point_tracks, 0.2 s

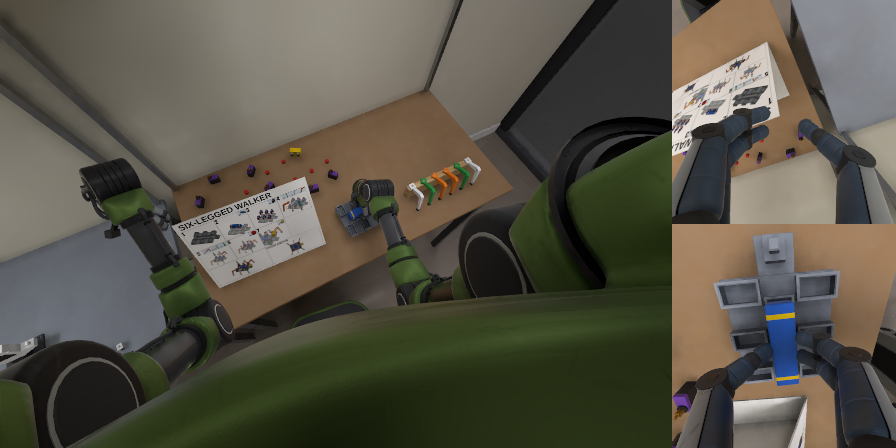R 96 -57 1025, 2 42 91, 45 81 -38, 23, tips 0 -20 145, 12 20 146, -12 20 146. L -493 -3 736, 5 38 92, -100 -6 7, 31, tips 0 25 146, 12 -24 147, -12 -24 147. Base. Camera 1006, 0 -38 -93
0: (362.7, 191.2, 0.916)
1: (357.7, 203.5, 1.033)
2: (363.2, 212.4, 1.016)
3: (0.000, -0.020, 0.145)
4: (0.012, 0.020, 0.146)
5: (-0.012, 0.020, 0.146)
10: (118.7, 202.1, 0.625)
11: (144.5, 221.4, 0.738)
12: (162.3, 222.6, 0.734)
13: (0.000, 0.025, 0.146)
14: (0.012, -0.024, 0.147)
15: (-0.012, -0.024, 0.147)
base: (0.000, 0.000, 0.000)

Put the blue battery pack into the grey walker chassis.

0: (362.3, 191.8, 0.918)
1: (358.5, 205.4, 1.032)
2: (362.0, 211.2, 1.022)
3: (0.000, -0.006, 0.140)
4: (0.012, 0.008, 0.142)
5: (-0.012, 0.008, 0.142)
10: (118.7, 202.2, 0.625)
11: (144.4, 221.5, 0.738)
12: (162.3, 222.6, 0.734)
14: (0.012, -0.023, 0.147)
15: (-0.012, -0.023, 0.147)
